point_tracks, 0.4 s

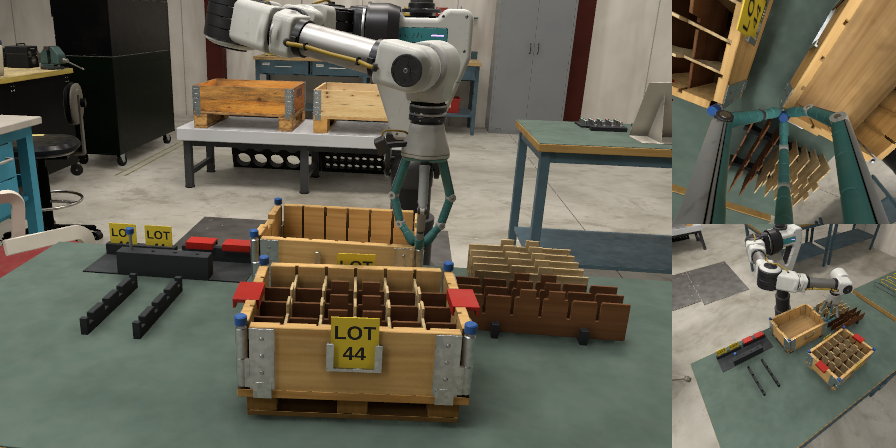R 142 29 1086, -2 95 32, 12 -31 94, 10, tips 0 -12 198, 9 5 198, -11 6 199. Base. Camera 507, 2 -95 -31
0: (422.8, 171.4, 1.048)
1: (418.2, 242.9, 1.071)
2: (418.1, 236.9, 1.100)
3: (0.000, -0.012, 0.198)
4: (0.009, 0.005, 0.198)
5: (-0.011, 0.006, 0.199)
base: (0.000, 0.000, 0.000)

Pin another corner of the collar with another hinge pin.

0: (422.4, 172.7, 1.048)
1: (417.8, 244.2, 1.072)
2: (417.8, 237.9, 1.101)
3: (0.000, -0.013, 0.198)
4: (0.010, 0.006, 0.198)
5: (-0.012, 0.007, 0.199)
